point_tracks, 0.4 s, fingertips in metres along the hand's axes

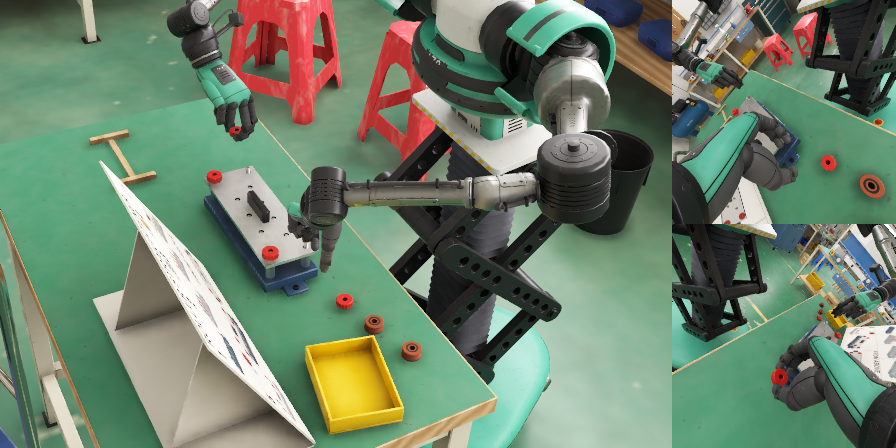R -191 -178 1749, -5 78 62, 73 45 -51, 17, tips 15 30 124, 24 65 125, 6 61 125, -10 43 56, -22 42 51. L -22 47 1470, -5 78 62, 15 62 -77, 36, tips 15 -21 125, 24 -72 125, 7 -72 125, -10 -40 66, -21 -40 60. Base. Camera 1053, 5 -78 -62
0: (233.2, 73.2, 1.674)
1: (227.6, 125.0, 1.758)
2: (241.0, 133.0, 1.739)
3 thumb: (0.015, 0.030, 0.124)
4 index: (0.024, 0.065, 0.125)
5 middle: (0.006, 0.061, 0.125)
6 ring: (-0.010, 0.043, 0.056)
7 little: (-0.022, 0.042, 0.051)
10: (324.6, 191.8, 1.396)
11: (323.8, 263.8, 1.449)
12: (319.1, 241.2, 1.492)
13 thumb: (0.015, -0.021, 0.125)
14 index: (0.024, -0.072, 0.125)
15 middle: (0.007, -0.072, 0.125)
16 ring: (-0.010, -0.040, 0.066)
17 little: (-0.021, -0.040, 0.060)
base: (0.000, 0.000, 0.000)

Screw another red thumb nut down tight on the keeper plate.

0: (237.5, 77.0, 1.642)
1: (233.4, 131.9, 1.720)
2: (243.4, 135.5, 1.713)
3 thumb: (0.017, 0.048, 0.118)
4 index: (0.022, 0.055, 0.122)
5 middle: (0.006, 0.053, 0.121)
7 little: (-0.021, 0.041, 0.051)
10: (332.2, 199.9, 1.400)
11: (336.4, 270.5, 1.455)
12: (321.1, 249.3, 1.494)
15 middle: (0.006, -0.073, 0.125)
17 little: (-0.021, -0.040, 0.059)
